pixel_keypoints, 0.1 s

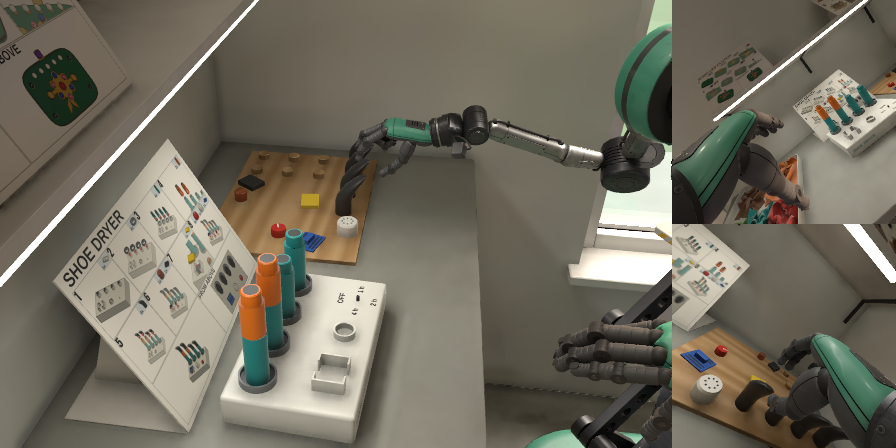R 76 -127 1437, -60 62 51, -79 -58 -22, 45, tips 15 17 124, 24 77 125, 7 77 125, -10 40 66, -21 39 60. L 266 159 671, -56 52 64, 71 70 6, 96, tips 15 12 123, 21 -106 124, 4 -106 125, -13 -107 122, -28 -104 102. Base. Camera 806, 1 -84 -54

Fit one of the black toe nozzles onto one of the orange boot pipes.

R569357505542428504521404505t500500500i500500500m500500500r500500499l500501500 L873667500 B500500500
